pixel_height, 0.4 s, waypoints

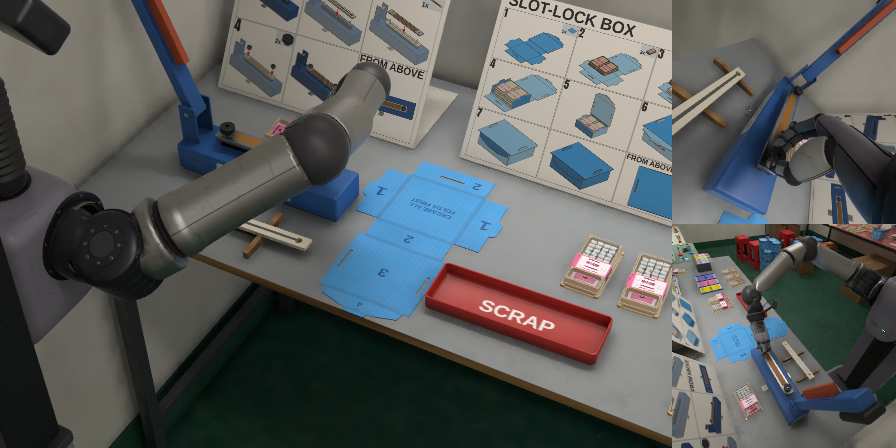R -63 1140 1443, 0 100 0, -77 0 64, 16, tips 13 26 103, 21 52 104, 4 56 105, -8 36 47. Camera 1239, -2 67 75, 100 3 0

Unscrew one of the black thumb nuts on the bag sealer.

R315155099500500500505t500496500i500504500m500503500r500500500
